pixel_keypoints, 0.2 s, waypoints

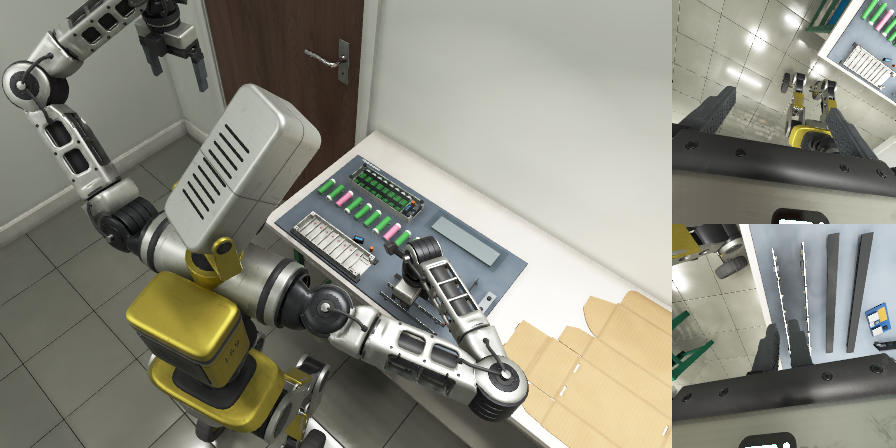R 172 184 1118, -2 60 80, 62 -62 48, 13. L -334 -315 1009, -2 60 80, 90 36 -25, 110. Base. Camera 1076, 2 -60 -80

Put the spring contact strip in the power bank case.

R580587515568631515576617513 L328201500 B500500500
